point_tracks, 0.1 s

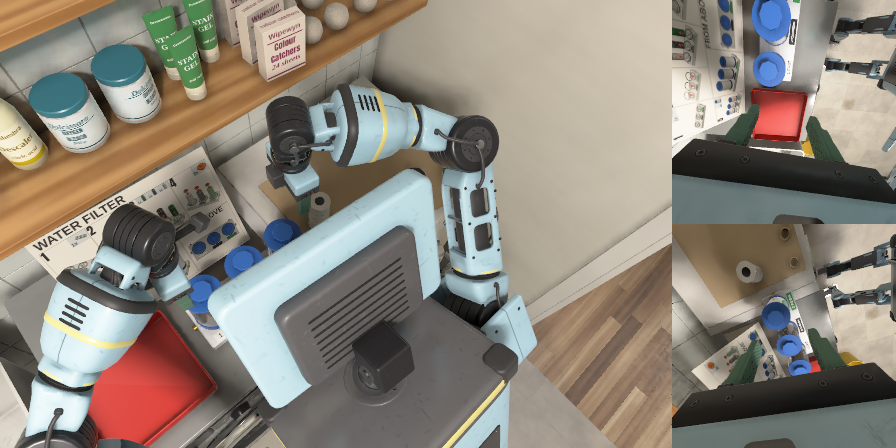R -82 -56 905, -5 46 89, 53 77 -36, 66. L -281 111 818, -6 46 89, 56 75 -35, 66. Base. Camera 1164, 6 -45 -89
0: (290.8, 158.6, 0.799)
1: (282.3, 178.2, 0.921)
2: (304.0, 210.8, 0.890)
10: (157.4, 259.1, 0.712)
11: (187.3, 305.3, 0.803)
12: (166.2, 266.5, 0.833)
base: (0.000, 0.000, 0.000)

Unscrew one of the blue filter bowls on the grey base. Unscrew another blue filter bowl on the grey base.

0: (285.3, 164.1, 0.819)
1: (285.4, 180.0, 0.945)
2: (289.8, 216.9, 0.907)
10: (163.2, 254.8, 0.744)
11: (182.2, 302.6, 0.832)
12: (180.2, 258.9, 0.870)
